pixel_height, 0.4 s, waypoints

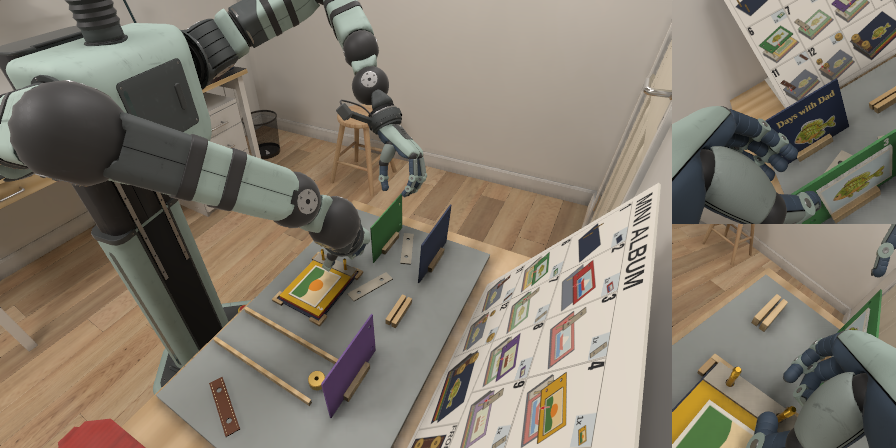R -34 489 499, -29 95 11, 57 8 82, 19, tips 14 17 91, 14 61 92, 5 37 66, -9 34 55. L 81 411 599, -22 90 -37, -83 3 56, 30, tips 12 -18 104, 17 -61 105, 3 -60 105, -11 -61 102. Base. Camera 534, -5 63 77, 100 8 0

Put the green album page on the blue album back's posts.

R332255076514547509500t500499500m500500498r500500500 L395187124500500500501t500500500i500501500m500500500 B500500500
